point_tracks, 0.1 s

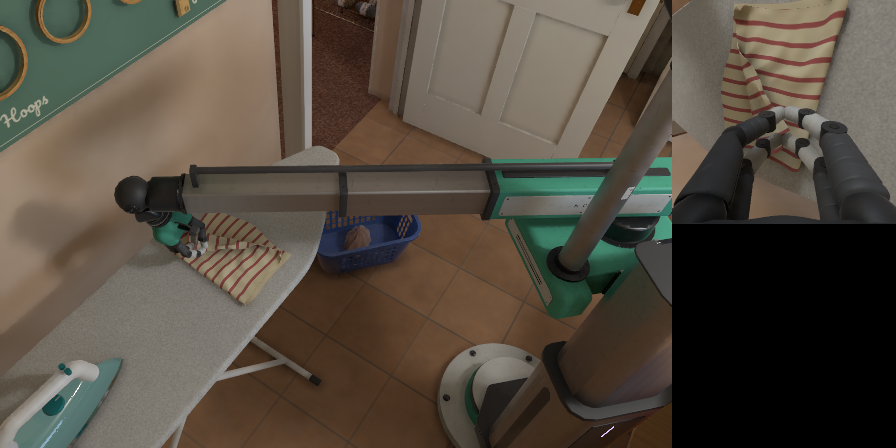R -333 50 1349, 31 44 84, -38 87 -32, 0, tips 19 -4 147, 18 6 148, -18 4 148, -18 -9 149. Camera 2054, 3 -61 -79
0: (167.4, 221.4, 1.248)
1: (197.3, 240.1, 1.352)
2: (193.5, 247.5, 1.346)
3: (0.019, -0.004, 0.147)
4: (0.018, 0.006, 0.148)
5: (-0.018, 0.004, 0.148)
6: (-0.018, -0.009, 0.149)

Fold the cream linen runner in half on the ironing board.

0: (171.7, 217.4, 1.259)
1: (198.6, 238.4, 1.364)
2: (194.9, 245.7, 1.356)
3: (0.019, 0.004, 0.143)
4: (0.018, -0.007, 0.141)
5: (-0.018, -0.011, 0.141)
6: (-0.018, 0.007, 0.141)
